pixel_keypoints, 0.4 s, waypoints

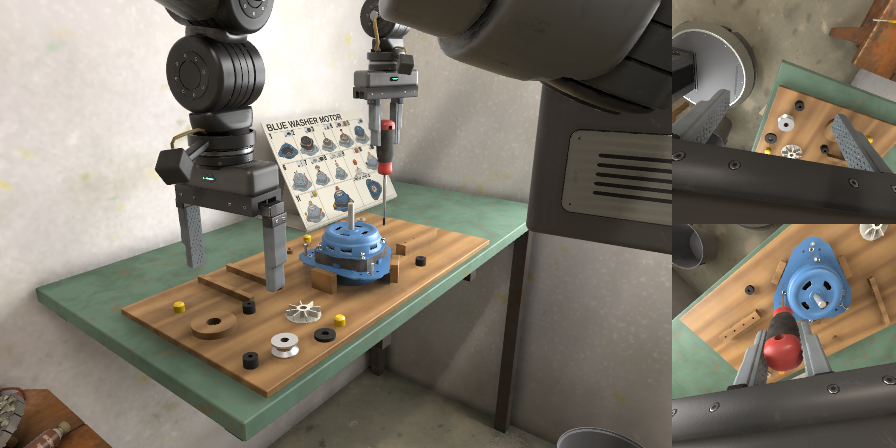R 91 -159 932, 1 95 32, -87 17 -46, 31. L -116 48 567, 1 95 32, -84 -16 51, 110. Base. Camera 430, -1 -95 -32

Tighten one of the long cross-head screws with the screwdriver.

R549273502553373495543375510 L387405498357545501442580501 B500500500
